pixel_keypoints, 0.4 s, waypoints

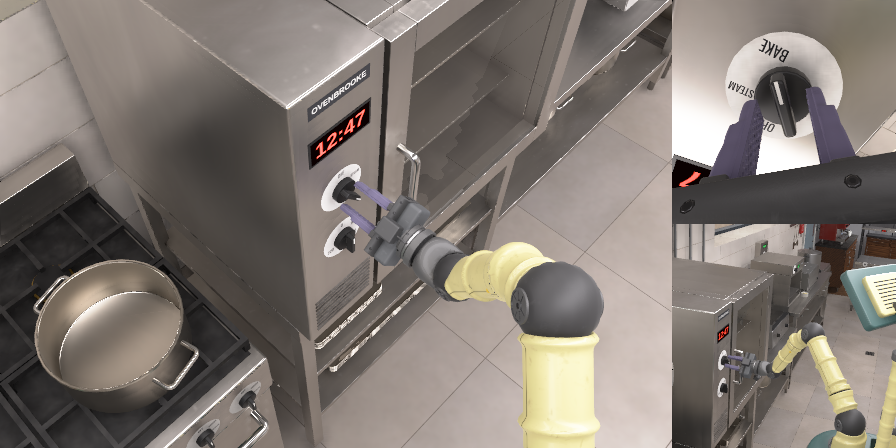R 33 -43 1241, -71 -57 41, -53 82 23, 35. Camera 1447, -2 -57 -82

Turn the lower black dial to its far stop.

R581535491537453492519493492
